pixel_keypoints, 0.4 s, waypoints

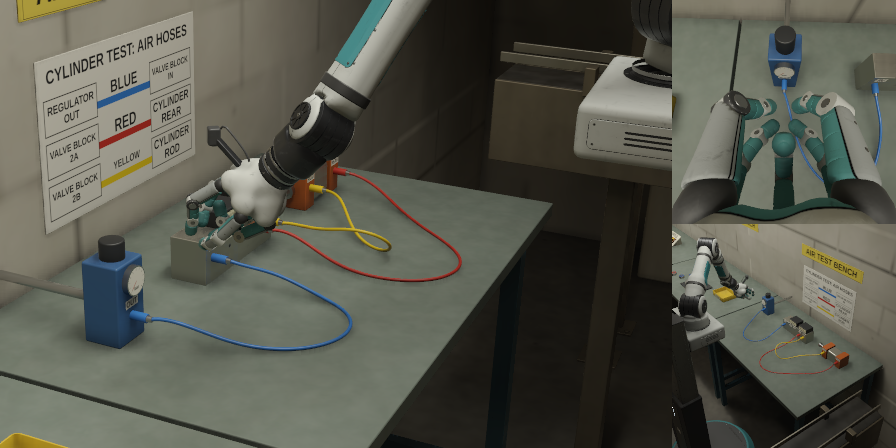R -183 17 1620, -65 58 49, 75 41 52, 26, tips 0 -28 146, 27 -9 147, 8 11 147, 12 -17 93, -13 -4 147. Base. Camera 826, 3 -93 -37

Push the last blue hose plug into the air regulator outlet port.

R425440499360502498388523500t500493500i506498500m503504500r499501505l496499500 B500500500
